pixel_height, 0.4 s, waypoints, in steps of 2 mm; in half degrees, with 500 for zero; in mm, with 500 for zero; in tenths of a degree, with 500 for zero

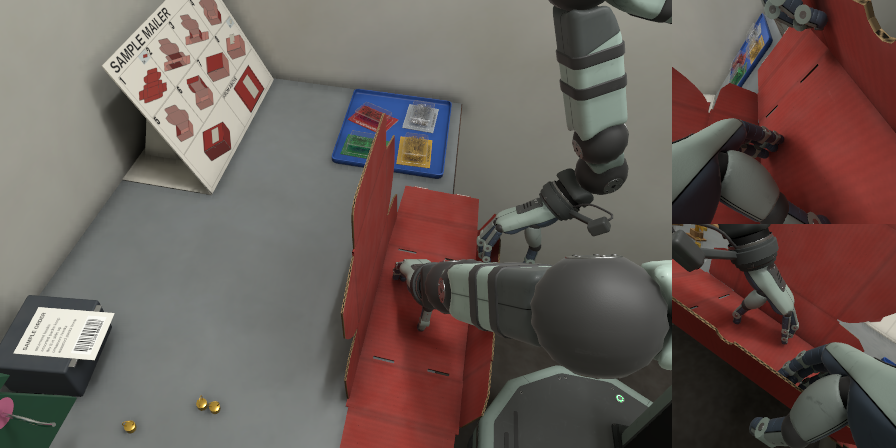R 287 681 548, -8 94 -34, -97 0 24, 43, tips 13 11 104, 17 67 106, 4 67 105, -11 68 102. L 141 731 507, -11 99 1, 10 2 -99, 81, tips 14 7 102, 17 -89 104, 3 -90 105, -10 -90 102. Base. Camera 1504, 1 73 68, 100 -2 0

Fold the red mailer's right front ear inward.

R482250408500500500499t500500500i500500500m499500500r501500500 L415304383498500499500t500499500i501500500m501502501r500500500 B500500500
